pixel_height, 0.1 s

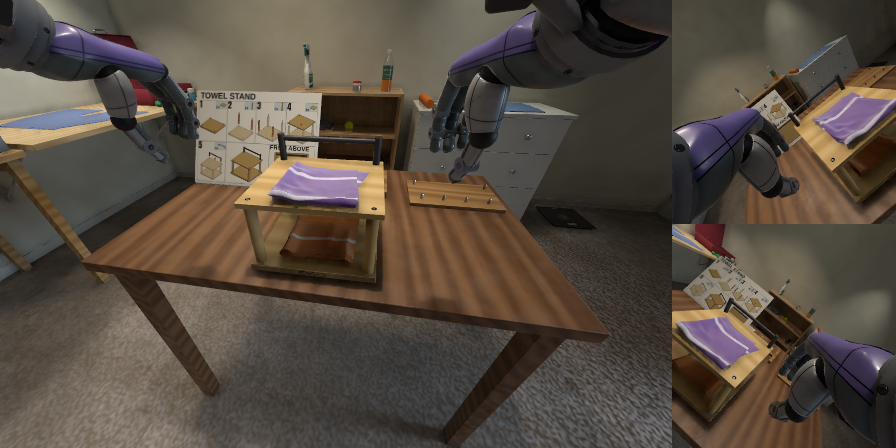R 131 96 275, -1 96 28, -3 -28 96, 40, tips 15 19 124, 21 74 126, 4 74 125, -12 75 121. L -221 97 337, 8 96 26, -30 27 -91, 40, tips 15 -19 124, 21 -74 126, 4 -74 126, -12 -75 122. Base. Head 0 35. Camera 364, 0 57 82, 100 0 0

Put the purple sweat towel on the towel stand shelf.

R468156270500500500523t500487500i500513500m500514500r500513500 L156138271500500500522t500513500i500487500m500487500r500487500 B500500500 E501500
